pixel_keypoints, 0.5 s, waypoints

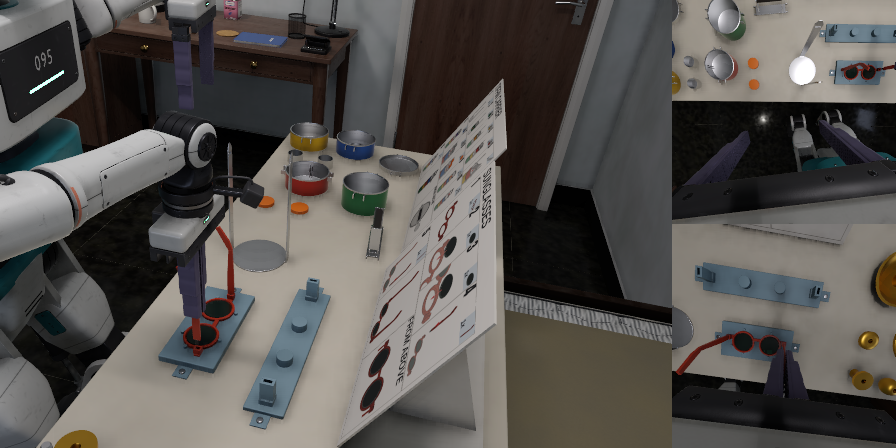R -204 118 827, -8 85 53, -22 50 -84, 3. L -255 -248 1055, -8 85 53, -7 52 -85, 128. Camera 659, 8 -85 -53

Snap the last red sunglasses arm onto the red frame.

R354521503362618501356630505 L358198500
